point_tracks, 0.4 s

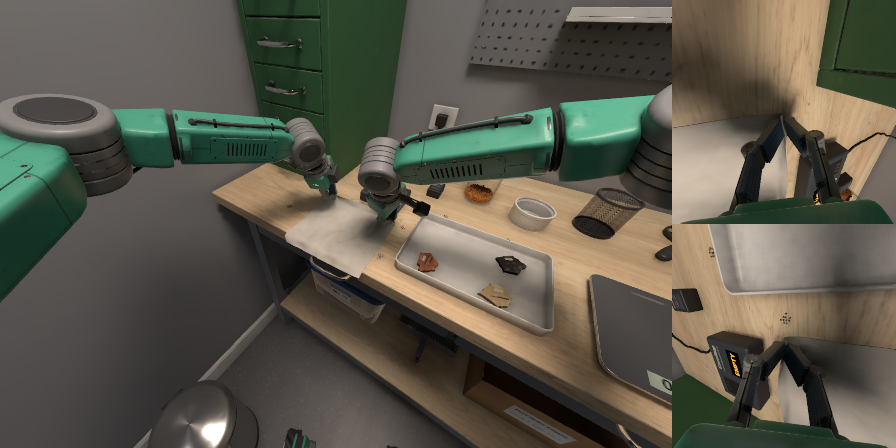R 139 -17 614, 27 39 88, -69 71 -10, 3. L -11 -85 693, 26 40 88, 26 -91 33, 3. Base. Head 8 42. Camera 420, 0 -74 -67
0: (385.0, 192.8, 0.509)
1: (392.2, 213.3, 0.616)
2: (386.2, 219.6, 0.613)
10: (317.5, 168.7, 0.587)
11: (332.2, 190.0, 0.697)
12: (330.1, 196.8, 0.689)
base: (0.000, 0.000, 0.000)
head: (0.132, 0.724)

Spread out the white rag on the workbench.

0: (378.3, 188.9, 0.466)
1: (387.2, 211.6, 0.572)
2: (381.6, 217.6, 0.570)
10: (306.8, 161.7, 0.543)
11: (324.5, 185.8, 0.652)
12: (322.4, 192.4, 0.645)
head: (0.129, 0.722)
